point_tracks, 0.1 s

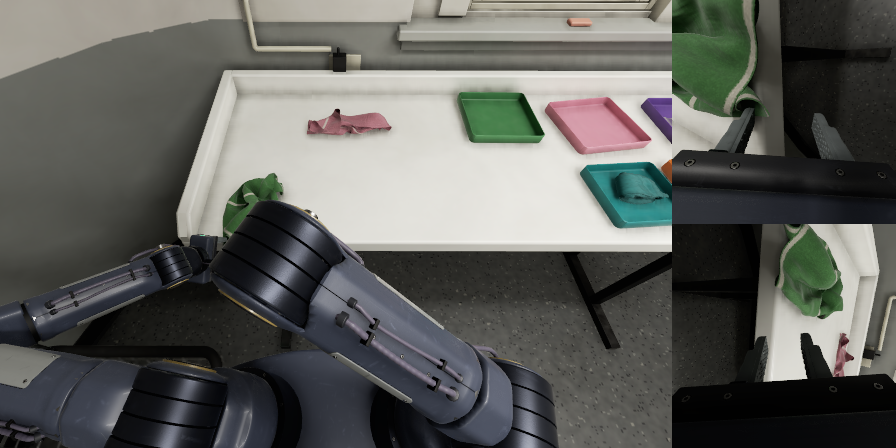R -130 70 780, -28 -32 91, -18 -91 -38, 36. L -313 80 857, 9 -3 100, -12 99 4, 65. Base. Head 0 56. Camera 749, 0 -56 -83
0: (289.2, 274.1, 0.672)
1: (284.9, 261.1, 0.791)
2: (279.3, 241.1, 0.769)
10: (196.1, 258.8, 0.737)
11: (217.7, 267.9, 0.859)
12: (221.0, 236.9, 0.855)
base: (0.000, 0.000, 0.000)
head: (0.001, 0.979)

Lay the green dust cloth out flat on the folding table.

10: (196.9, 259.1, 0.739)
11: (218.7, 264.8, 0.862)
12: (221.2, 236.9, 0.855)
head: (0.000, 0.979)
